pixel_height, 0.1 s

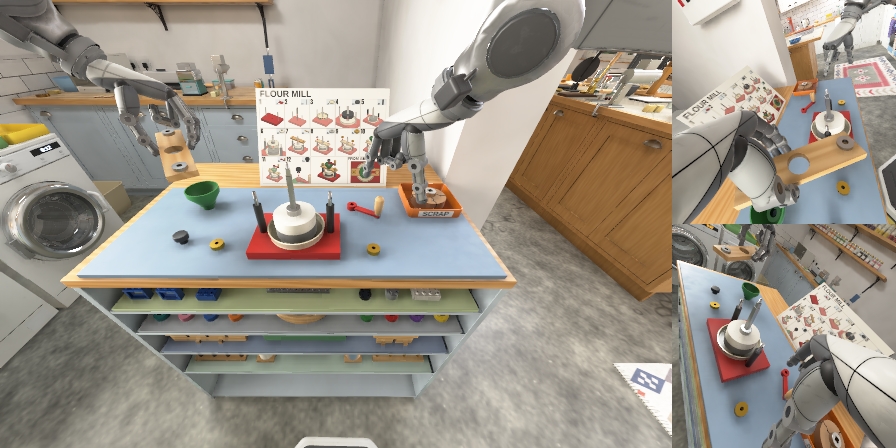R 98 197 355, 0 100 0, -61 0 80, 73, tips 9 -10 133, 16 112 134, 7 47 80, -11 44 71. L -322 160 441, 16 97 -21, -82 1 -57, 43, tips 14 -20 134, 26 -79 136, 7 -80 136, -11 -47 60. Camera 381, 0 63 77, 100 0 0

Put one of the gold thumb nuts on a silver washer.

R390182184t501500500m500500499r500500499 L173144222500498500485t500482497i499509498m500508498r500501500
